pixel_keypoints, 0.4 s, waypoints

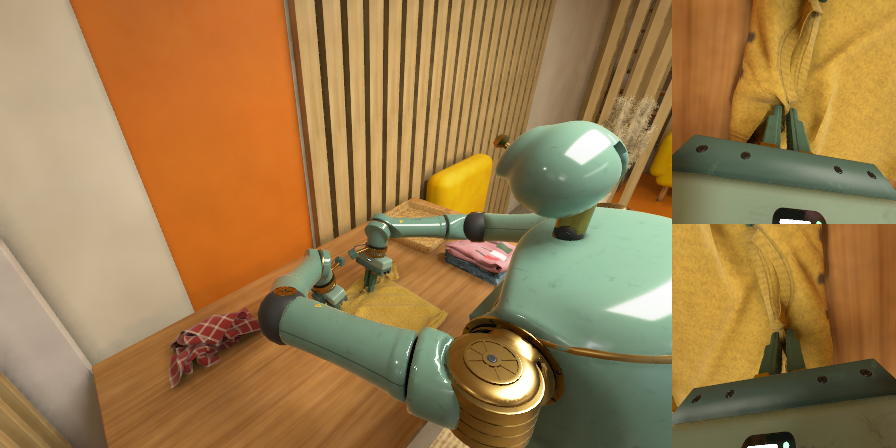R 108 207 1020, -12 93 34, -66 -33 67, 8. L -1 260 942, 24 75 62, 66 34 -67, 9. Base. Camera 1477, -6 -87 -50

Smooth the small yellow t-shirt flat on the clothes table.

R537542502533593505529589498 L487589503500627506496623499 B500500500
